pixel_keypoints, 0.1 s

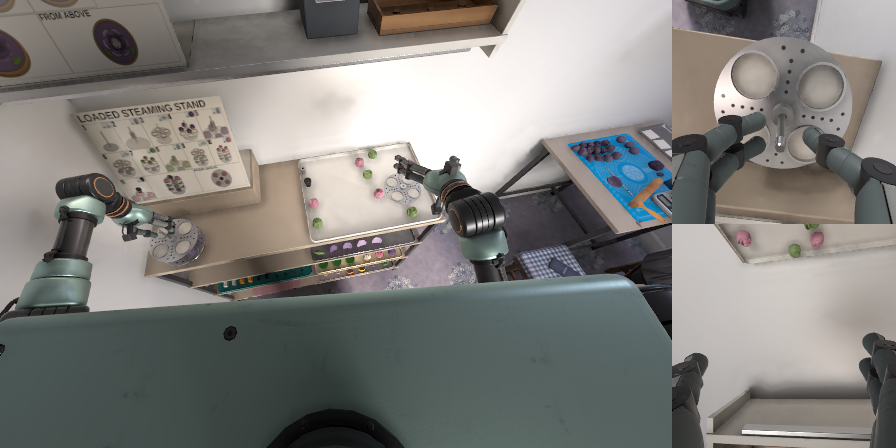R 237 -164 589, -7 -63 77, -100 7 -3, 126, tips 0 -75 146, 12 74 147, -12 74 147. L -563 27 721, 2 44 90, -96 26 -11, 31, tips 0 25 146, 12 -23 147, -12 -23 147. Base. Camera 1658, 0 -44 -90

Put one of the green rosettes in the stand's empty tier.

R609439499t500500500i500500500m500500500 L289479458309512463336504466t500513500i500487500m500487500 B500500500
